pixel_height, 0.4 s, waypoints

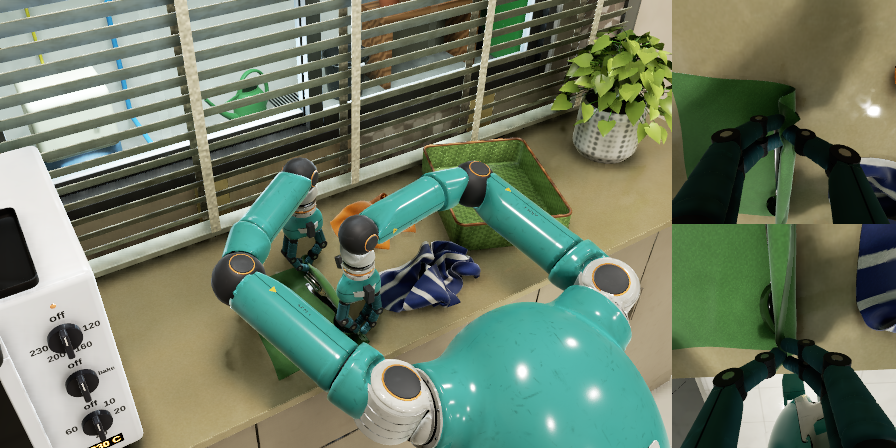R 33 1007 944, 1 100 0, 86 -1 51, 0, tips 0 -7 146, 12 5 146, -12 5 147. L -81 1005 1133, 1 100 1, 86 -1 50, 0, tips 0 7 143, 12 -7 145, -12 -6 145. Base. Camera 1055, -1 62 78, 100 1 0

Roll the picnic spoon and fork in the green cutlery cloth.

R352331035500501500526t500485500i500516500m500515500 L299267038500500500525t500515502i500487502m500486502 B500500500
